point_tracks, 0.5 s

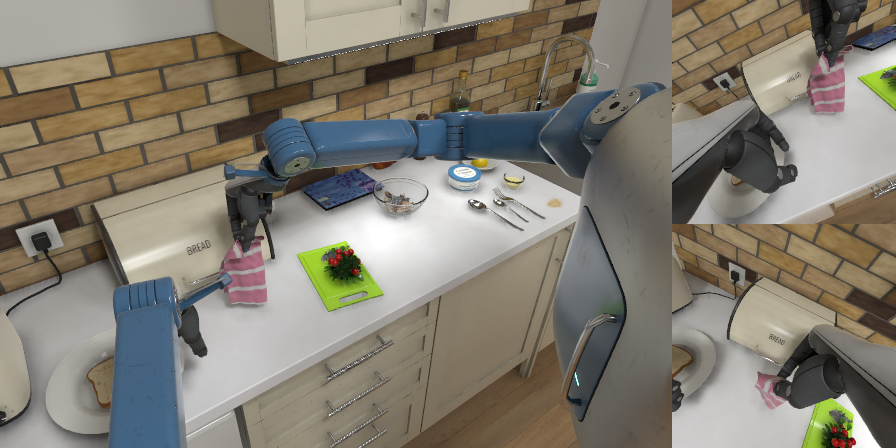R -205 37 1075, -13 91 39, -57 -39 73, 0, tips 21 55 176, 23 76 178, 9 64 89, -14 61 79, -32 60 72. L -276 227 961, 20 72 67, 58 46 -67, 15, tips 21 -41 177, 24 -92 178, 7 -62 105, -14 -57 94, -30 -56 85. Camera 1765, -2 -82 -58
0: (244.3, 188.4, 1.028)
1: (243.2, 241.8, 1.067)
2: (239.3, 238.0, 1.082)
3: (0.021, 0.055, 0.176)
4: (0.023, 0.076, 0.178)
5: (0.009, 0.064, 0.089)
6: (-0.014, 0.061, 0.079)
7: (-0.032, 0.060, 0.072)
10: (167.7, 301.7, 0.881)
11: (197.5, 344.6, 0.949)
12: (190.7, 333.6, 0.972)
13: (0.021, -0.041, 0.177)
14: (0.024, -0.092, 0.178)
15: (0.007, -0.062, 0.105)
16: (-0.014, -0.057, 0.094)
17: (-0.030, -0.056, 0.085)

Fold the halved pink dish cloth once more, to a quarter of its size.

0: (244.0, 196.7, 1.046)
1: (239.9, 245.9, 1.097)
2: (235.9, 241.2, 1.110)
3: (0.024, 0.074, 0.170)
4: (0.027, 0.057, 0.170)
7: (-0.031, 0.060, 0.072)
10: (167.6, 301.9, 0.881)
11: (197.4, 344.7, 0.950)
12: (190.6, 333.7, 0.973)
14: (0.025, -0.092, 0.178)
15: (0.006, -0.062, 0.105)
